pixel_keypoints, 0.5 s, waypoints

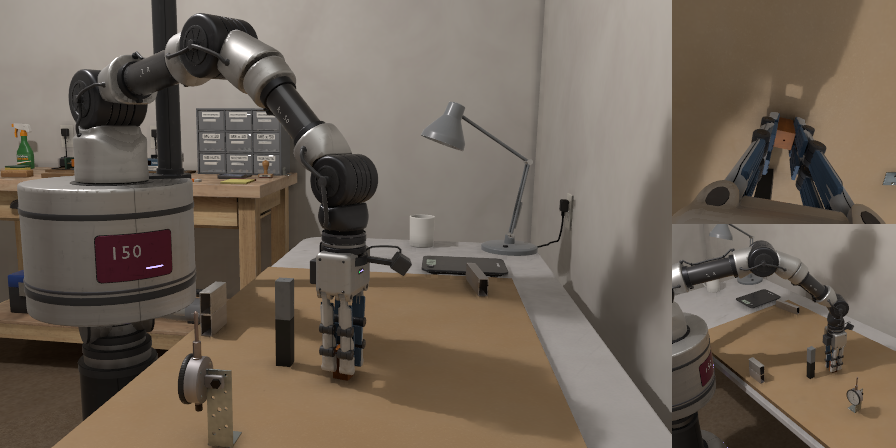R 10 192 900, -1 99 17, -40 15 -90, 22. Camera 373, 1 -99 -17

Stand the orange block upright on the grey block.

R496459489497577484491584494
